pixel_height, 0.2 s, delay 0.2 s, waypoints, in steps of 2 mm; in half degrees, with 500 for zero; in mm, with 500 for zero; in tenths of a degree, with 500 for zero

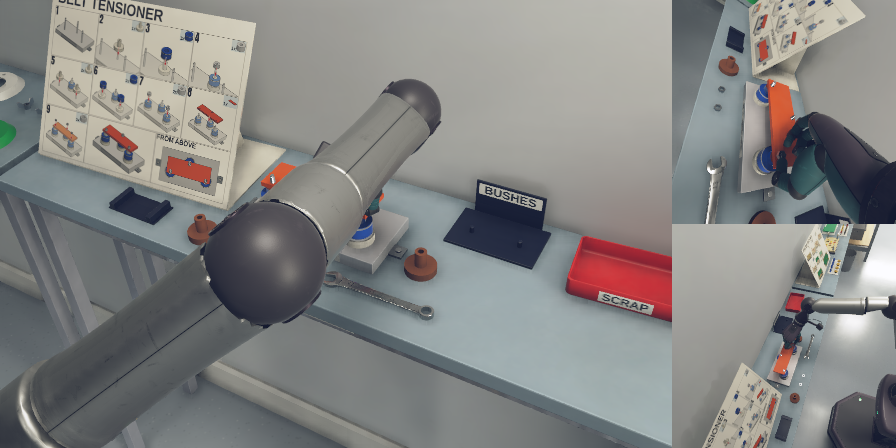R -7 678 854, 2 100 -1, -49 1 87, 9, tips 17 30 106, 18 64 108, 7 44 74, -10 40 66, -22 39 60. Base. Camera 1641, -4 64 77, 100 6 0

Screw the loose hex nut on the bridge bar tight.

R358207479500451502500t499500501i501500500m500500500r500500499l500500500 B500500500
